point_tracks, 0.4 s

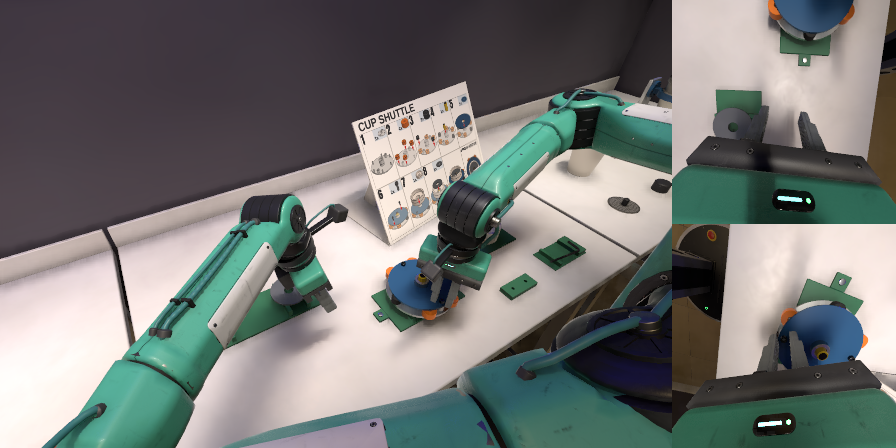R 201 139 696, 0 78 63, -87 -32 39, 17. L -22 127 667, 32 64 70, 39 59 -71, 44. Base. Camera 1471, 0 -77 -64
0: (454.9, 250.0, 0.621)
1: (451.4, 300.3, 0.689)
2: (432.2, 292.6, 0.704)
10: (296.8, 254.9, 0.582)
11: (329.5, 306.5, 0.644)
12: (316.5, 280.8, 0.689)
base: (0.000, 0.000, 0.000)

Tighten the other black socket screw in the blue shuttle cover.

0: (455.2, 250.2, 0.620)
1: (450.5, 300.0, 0.689)
2: (433.4, 293.1, 0.702)
10: (296.8, 254.9, 0.582)
11: (329.4, 306.5, 0.644)
12: (316.5, 280.7, 0.689)
